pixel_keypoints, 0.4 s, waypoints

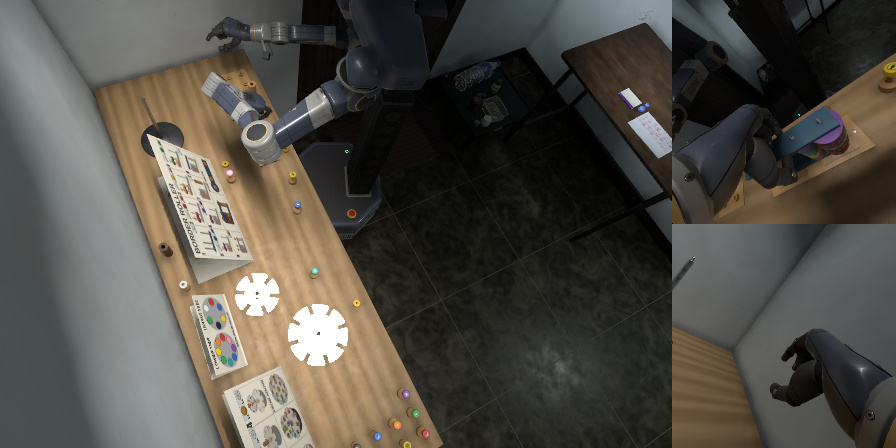R -438 -657 1498, -84 23 49, -54 -26 -80, 25, tips 15 19 124, 15 75 126, 7 44 74, -10 40 66, -22 39 60. L -285 -370 1481, -11 38 92, -90 36 -26, 19, tips 17 -23 107, 17 -69 108, 7 -45 63, -10 -43 56, -22 -42 51. Base. Camera 1393, 13 -35 -93

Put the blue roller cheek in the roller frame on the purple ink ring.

R403207500383234497376225503t500501500i500500500m500500500l500500500 L418312500414348499426342501t500503500i500497500m500500500r500500500l500500500 B500500500
